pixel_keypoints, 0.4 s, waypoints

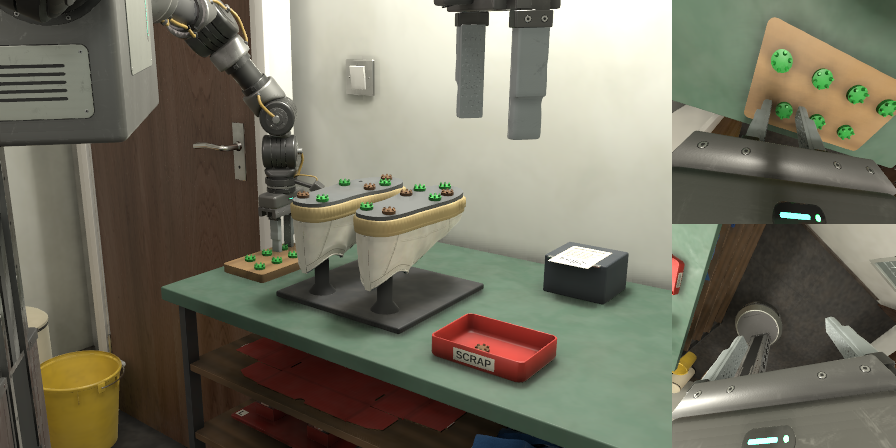R 119 -85 559, 2 96 26, 13 26 -96, 110. L -118 44 1650, 1 96 26, -52 23 -82, 34. Camera 508, -2 -96 -26

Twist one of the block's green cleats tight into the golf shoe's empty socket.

R663109500 L445448500443528508449524491
